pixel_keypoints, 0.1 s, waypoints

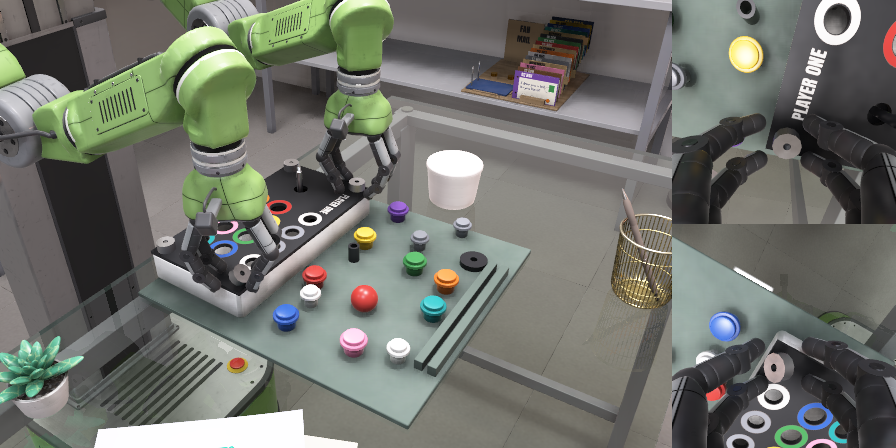R -123 59 791, 2 83 55, -100 -1 6, 30, tips 19 -23 147, 18 23 147, -18 23 147, -18 -23 147. L 34 -63 972, 2 83 55, -92 -20 33, 30, tips 19 23 147, 18 -23 146, -18 -22 146, -18 23 146. Base. Camera 551, -2 -84 -55

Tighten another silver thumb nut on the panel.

R389438511423557518379567503t500500500i500500500m500501500r500500500 L520316506503426501539429510t500501499i500499500m500499500r500501500 B500500500
